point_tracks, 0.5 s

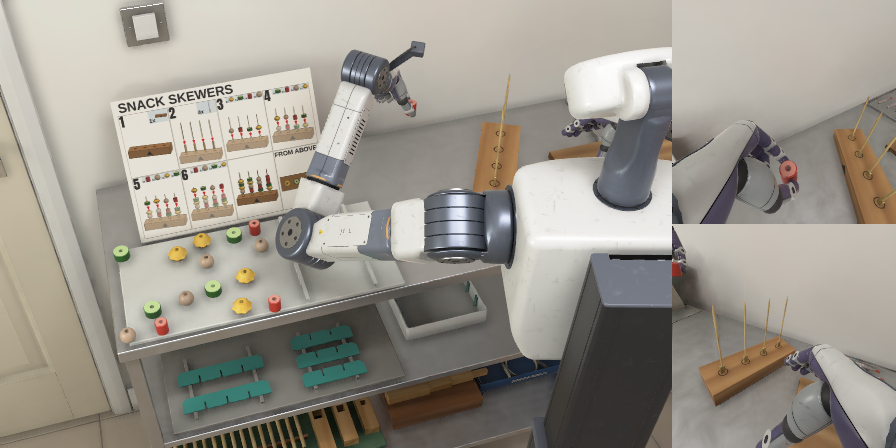R 512 -153 1747, -47 65 60, -30 -75 59, 96, tips 15 -12 123, 21 106 124, 4 106 125, -13 107 122, -28 104 102. L 150 -244 1725, 51 57 65, 14 69 -71, 11, tips 15 -28 124, 15 -63 126, 7 -44 64, -10 -42 58, -22 -41 52. Base. Camera 1261, -1 -72 -69
0: (619.1, 107.3, 1.676)
1: (593.8, 169.4, 1.713)
2: (567.5, 130.4, 1.781)
3: (0.015, -0.012, 0.123)
4: (0.021, 0.106, 0.124)
5: (0.004, 0.106, 0.125)
6: (-0.013, 0.107, 0.122)
7: (-0.028, 0.104, 0.102)
10: (380.6, 64.1, 1.647)
11: (409.5, 108.9, 1.714)
12: (406.6, 100.2, 1.736)
13: (0.015, -0.028, 0.124)
14: (0.015, -0.063, 0.126)
15: (0.007, -0.044, 0.064)
16: (-0.010, -0.042, 0.058)
17: (-0.022, -0.041, 0.052)
base: (0.000, 0.000, 0.000)

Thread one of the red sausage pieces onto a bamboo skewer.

0: (619.0, 107.2, 1.675)
1: (593.7, 169.3, 1.713)
2: (567.4, 130.3, 1.781)
10: (422.8, 42.8, 1.681)
11: (449.0, 89.1, 1.744)
12: (448.6, 83.6, 1.758)
13: (0.015, -0.036, 0.122)
14: (0.016, -0.055, 0.123)
15: (0.006, -0.044, 0.065)
17: (-0.021, -0.041, 0.052)
